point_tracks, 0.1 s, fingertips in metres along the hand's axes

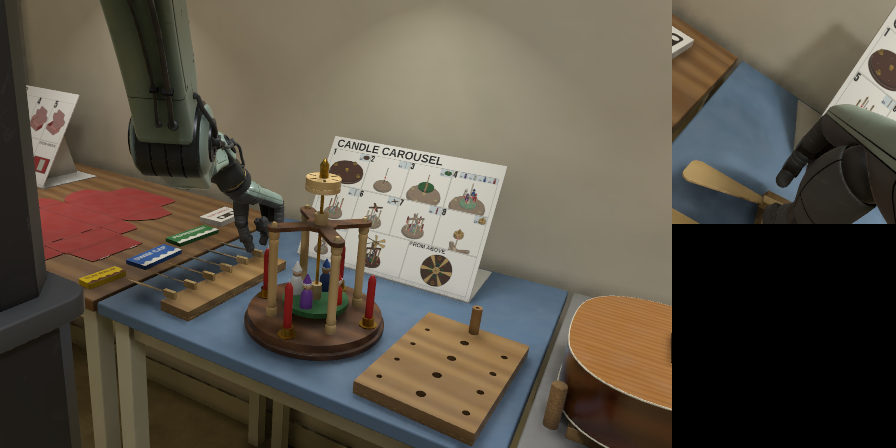R -177 38 1266, -2 92 39, 63 -29 72, 10, tips 19 35 149, 21 76 150, 8 52 90, -13 49 80. Base. Camera 527, 7 -94 -34
0: (254.3, 189.2, 1.220)
1: (251.1, 242.0, 1.255)
2: (260.9, 237.9, 1.277)
3 thumb: (0.019, 0.035, 0.149)
4 index: (0.021, 0.076, 0.150)
5 middle: (0.008, 0.052, 0.090)
6 ring: (-0.013, 0.049, 0.080)
base: (0.000, 0.000, 0.000)

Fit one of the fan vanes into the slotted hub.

0: (254.1, 195.1, 1.224)
1: (251.3, 247.3, 1.260)
2: (260.4, 243.4, 1.280)
3 thumb: (0.019, 0.039, 0.148)
4 index: (0.021, 0.076, 0.151)
